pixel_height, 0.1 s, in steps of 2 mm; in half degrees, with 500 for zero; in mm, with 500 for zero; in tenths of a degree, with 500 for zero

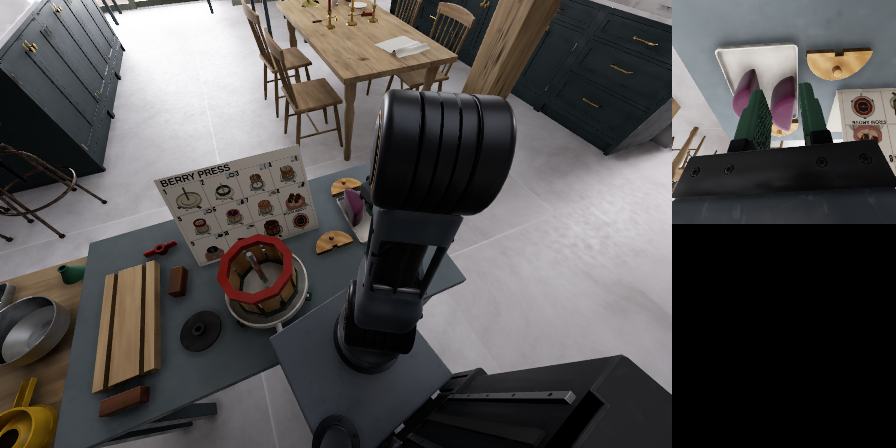R 115 545 431, 1 100 0, -87 1 -50, 30. Base. Camera 1522, 0 82 57, 100 0 0

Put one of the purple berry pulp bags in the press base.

R374207484500503500540
